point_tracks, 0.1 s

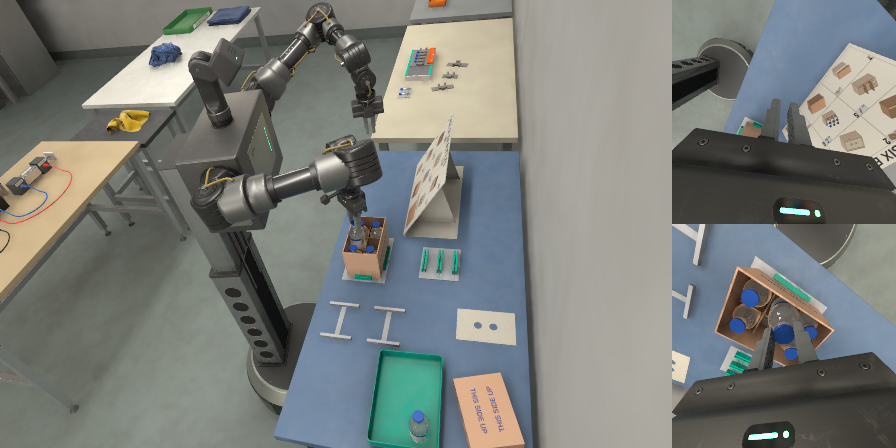R 64 -5 1514, 15 74 66, -51 -52 69, 27. L 128 -350 1675, 17 71 69, 98 -16 -7, 12. Base. Camera 1222, -17 -71 -69
0: (349.5, 193.6, 1.435)
1: (357.8, 225.2, 1.497)
2: (350.3, 218.0, 1.530)
10: (365.5, 99.7, 1.593)
11: (373.8, 127.9, 1.674)
12: (365.2, 129.5, 1.677)
base: (0.000, 0.000, 0.000)

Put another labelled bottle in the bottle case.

0: (348.0, 197.3, 1.431)
1: (355.1, 225.6, 1.507)
2: (351.9, 222.4, 1.520)
10: (365.5, 99.8, 1.592)
11: (373.7, 127.9, 1.674)
12: (365.1, 129.5, 1.676)
